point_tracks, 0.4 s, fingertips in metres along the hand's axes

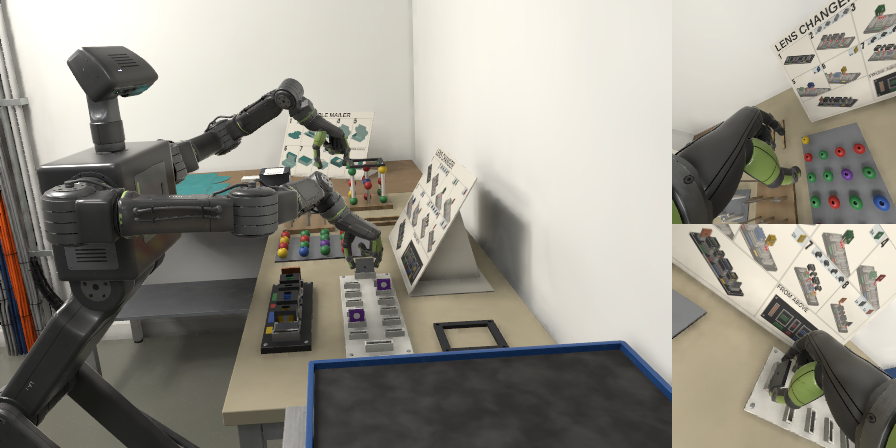R 70 94 1441, 6 95 30, 100 -7 1, 26, tips 15 18 124, 15 74 126, 6 44 74, -10 40 66, -21 40 59. L -10 -169 1654, 6 96 28, -94 14 -30, 37, tips 15 -11 124, 15 -82 125, 7 -44 74, -10 -40 66, -22 -39 59. Base. Camera 558, -6 -95 -29
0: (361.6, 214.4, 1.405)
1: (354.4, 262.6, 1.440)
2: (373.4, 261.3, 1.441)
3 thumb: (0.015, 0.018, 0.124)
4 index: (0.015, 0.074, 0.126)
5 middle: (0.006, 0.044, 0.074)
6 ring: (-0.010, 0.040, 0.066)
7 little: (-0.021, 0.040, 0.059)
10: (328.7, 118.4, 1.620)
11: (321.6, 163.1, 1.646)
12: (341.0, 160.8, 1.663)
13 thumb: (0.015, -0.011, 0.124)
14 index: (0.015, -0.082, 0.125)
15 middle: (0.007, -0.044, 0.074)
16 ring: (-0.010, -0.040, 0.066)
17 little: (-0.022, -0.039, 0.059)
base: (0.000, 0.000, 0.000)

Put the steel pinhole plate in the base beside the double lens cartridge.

0: (360.5, 201.1, 1.393)
1: (356.8, 249.8, 1.429)
2: (368.9, 249.0, 1.429)
3 thumb: (0.016, 0.037, 0.121)
4 index: (0.017, 0.055, 0.121)
5 middle: (0.006, 0.044, 0.070)
6 ring: (-0.010, 0.040, 0.062)
7 little: (-0.020, 0.040, 0.056)
10: (328.8, 118.4, 1.620)
11: (321.5, 163.2, 1.646)
12: (341.1, 160.8, 1.663)
17 little: (-0.021, -0.039, 0.059)
